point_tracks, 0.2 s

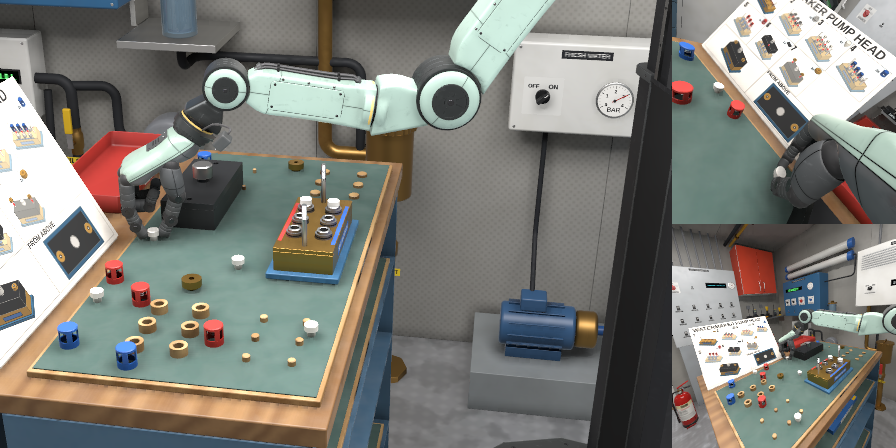R -294 6 1588, -3 91 42, -99 4 -15, 5, tips 20 39 148, 22 72 150, 8 53 88, -13 48 78. Base. Camera 720, 1 -90 -43
0: (147.4, 156.9, 1.538)
1: (159.3, 226.5, 1.590)
2: (143.8, 227.2, 1.587)
3: (0.020, 0.039, 0.148)
4: (0.022, 0.072, 0.150)
5: (0.008, 0.053, 0.088)
6: (-0.013, 0.048, 0.078)
base: (0.000, 0.000, 0.000)

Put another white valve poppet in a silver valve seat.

0: (150.1, 151.1, 1.533)
1: (160.4, 221.2, 1.585)
2: (147.7, 221.7, 1.582)
3: (0.021, 0.048, 0.146)
4: (0.023, 0.062, 0.147)
5: (0.008, 0.053, 0.084)
6: (-0.013, 0.048, 0.074)
